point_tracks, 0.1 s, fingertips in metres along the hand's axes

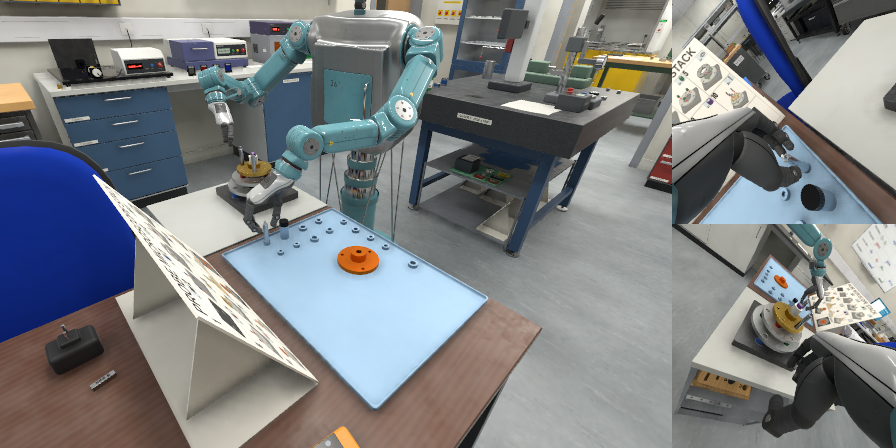R -366 -272 1160, -2 85 53, 39 50 -78, 30, tips 16 16 107, 16 78 108, 6 44 74. L -173 2 834, -3 84 53, 84 -27 47, 25, tips 15 -27 124, 24 -67 126, 7 -67 125. Base. Camera 514, 3 -85 -53
0: (223.1, 107.9, 1.096)
1: (227.4, 141.6, 1.179)
2: (229.4, 146.2, 1.141)
3 thumb: (0.016, 0.016, 0.107)
4 index: (0.016, 0.078, 0.108)
5 middle: (0.006, 0.044, 0.074)
10: (260.6, 179.2, 0.770)
11: (273.2, 221.3, 0.845)
12: (256.2, 226.1, 0.823)
13 thumb: (0.015, -0.027, 0.124)
14 index: (0.024, -0.067, 0.126)
15 middle: (0.007, -0.067, 0.125)
base: (0.000, 0.000, 0.000)

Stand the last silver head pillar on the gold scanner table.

0: (223.1, 108.0, 1.096)
1: (227.4, 141.6, 1.179)
2: (229.4, 146.2, 1.141)
10: (260.6, 179.2, 0.770)
11: (272.6, 221.4, 0.844)
12: (256.7, 225.9, 0.824)
13 thumb: (0.015, -0.029, 0.125)
14 index: (0.024, -0.063, 0.126)
15 middle: (0.007, -0.064, 0.125)
